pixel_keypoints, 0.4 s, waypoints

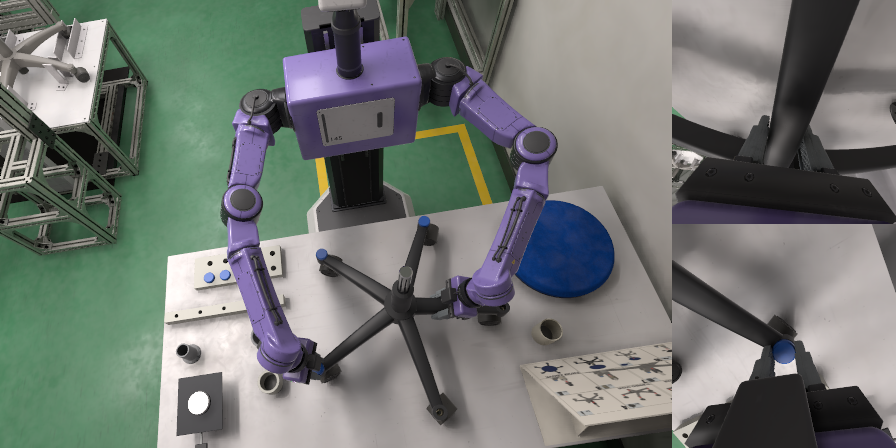R -50 360 1047, 33 46 82, -18 89 -42, 31. L 266 218 1096, -39 40 83, -2 90 -44, 41. Base. Camera 1211, -9 -45 -89

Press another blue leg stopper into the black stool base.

R460699502482693505476733499 L629605500601637502599608497 B500500500
